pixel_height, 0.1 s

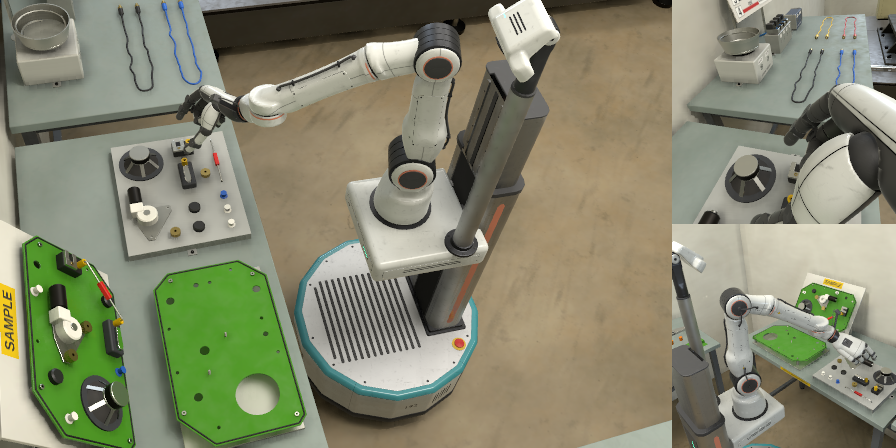R -257 1412 1315, -62 76 -19, -29 0 96, 65, tips 22 7 177, 22 126 178, 8 61 106, -14 57 94, -30 56 84. Base. Camera 1601, 8 80 59, 100 -9 0

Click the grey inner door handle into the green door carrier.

R185135167500500500501t500500500i500501500m500500500r500500500l500500500
